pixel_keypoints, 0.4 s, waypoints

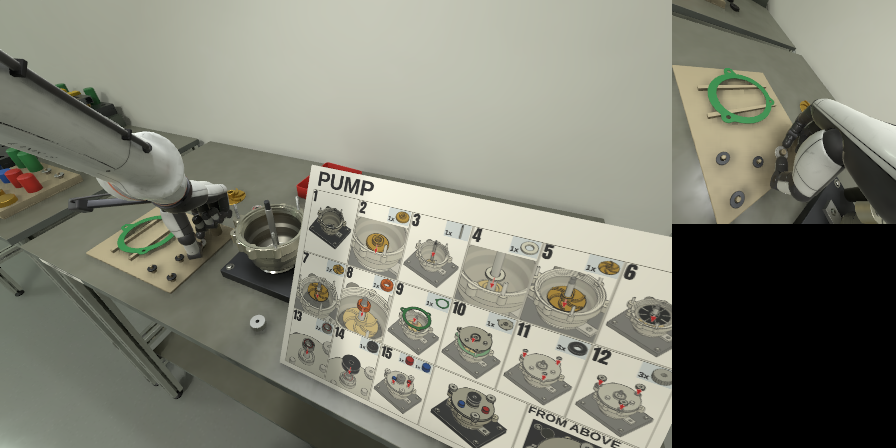R -293 45 678, 5 78 63, -16 -61 77, 8, tips 24 44 155, 25 85 157, 9 62 98, -14 57 88, -30 56 79. Camera 1321, -5 -77 -63

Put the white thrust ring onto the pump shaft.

R346460496366532501367523492t500503499i500496499m500501496r500501496l500501496
